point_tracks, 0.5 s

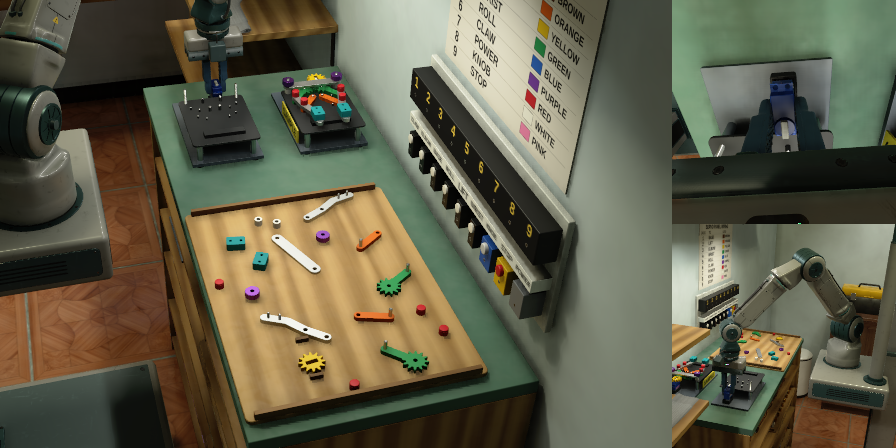R -250 -286 1986, -4 80 60, 95 -16 27, 19. Base. Camera 1038, 3 -80 -60
0: (212.0, 31.5, 1.914)
1: (205.0, 85.9, 1.981)
2: (223.5, 83.7, 1.991)
base: (0.000, 0.000, 0.000)

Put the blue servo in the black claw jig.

0: (212.8, 39.7, 1.925)
1: (208.2, 93.2, 1.993)
2: (221.8, 91.6, 2.001)
